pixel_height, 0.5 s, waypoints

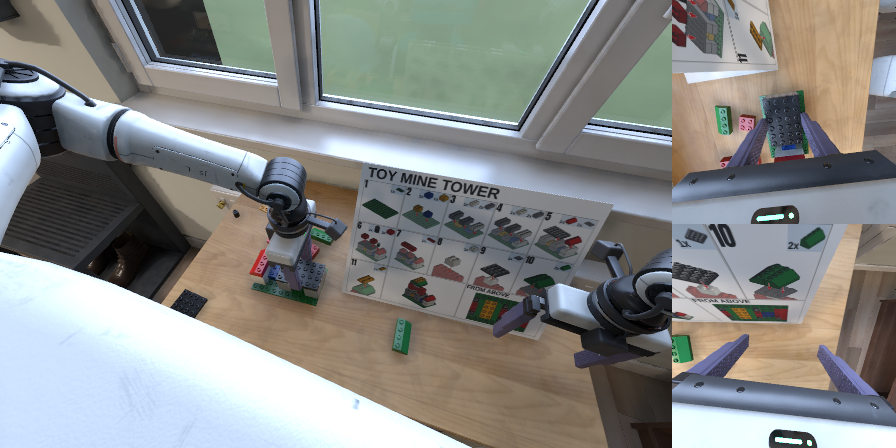R 375 524 128, 0 100 0, 93 0 -38, 128. L -77 527 282, 0 100 0, -25 0 -97, 63. Base. Head 22 52. Camera 591, 0 79 61, 100 0 0

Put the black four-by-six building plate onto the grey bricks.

R538343067 L301272054500500500488 B500500500
